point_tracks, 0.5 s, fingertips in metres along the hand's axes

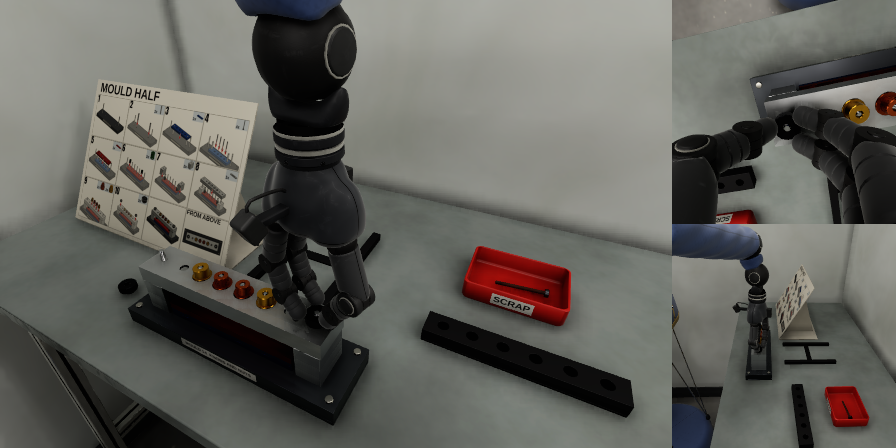R -20 91 423, 1 85 53, -72 -36 59, 14, tips 0 -18 175, 15 18 177, -15 19 178. Base. Camera 435, -1 -84 -54
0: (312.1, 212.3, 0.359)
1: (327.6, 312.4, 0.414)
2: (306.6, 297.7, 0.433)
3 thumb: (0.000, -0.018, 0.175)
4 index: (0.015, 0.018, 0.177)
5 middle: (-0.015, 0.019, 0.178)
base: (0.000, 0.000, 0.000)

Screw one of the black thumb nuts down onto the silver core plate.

0: (312.1, 215.9, 0.360)
1: (328.2, 314.6, 0.415)
2: (307.1, 300.1, 0.435)
3 thumb: (0.000, -0.019, 0.175)
5 middle: (-0.015, 0.020, 0.178)
base: (0.000, 0.000, -0.001)
